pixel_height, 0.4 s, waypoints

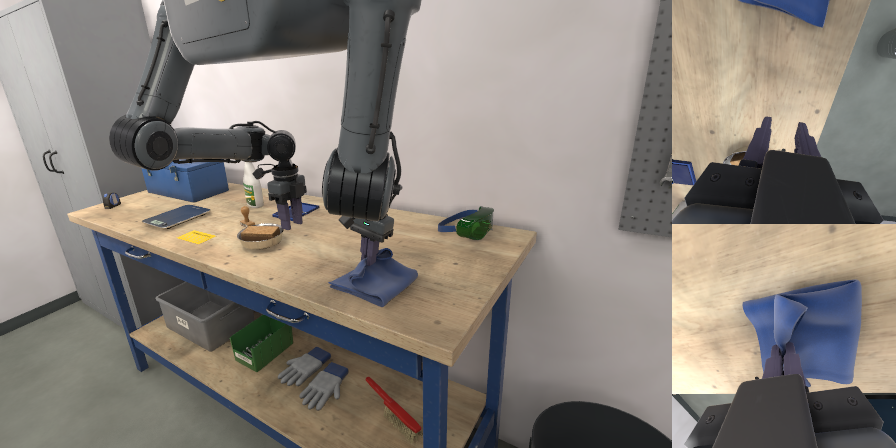R 44 466 928, -13 99 10, 76 17 -62, 7. L -153 391 1030, 0 100 0, -62 0 -78, 35. Base. Camera 528, -3 37 93, 100 8 0

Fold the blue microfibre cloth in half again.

R367257062500500500499 L291221137499500500499 B500500500
